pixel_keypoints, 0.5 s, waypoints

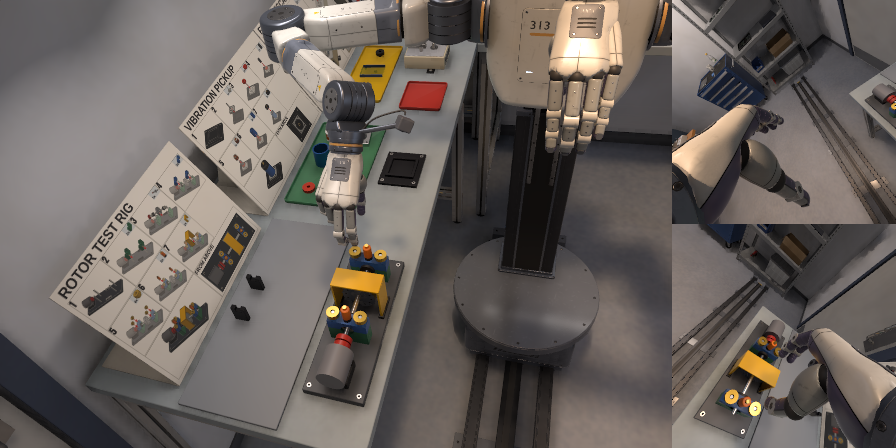R 35 0 1004, 16 68 71, -30 72 -62, 60, tips 15 9 124, 24 84 126, 7 84 125, -10 40 66, -21 39 59. L 288 -141 703, 16 67 73, 30 -73 61, 96, tips 15 12 123, 21 -106 124, 4 -106 125, -13 -107 122, -28 -104 102. Base. Camera 948, -16 -67 -73

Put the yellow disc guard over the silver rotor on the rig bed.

R510405492525455495512505492t500500500i500501500m500500500r500500499l500500500 L735208499
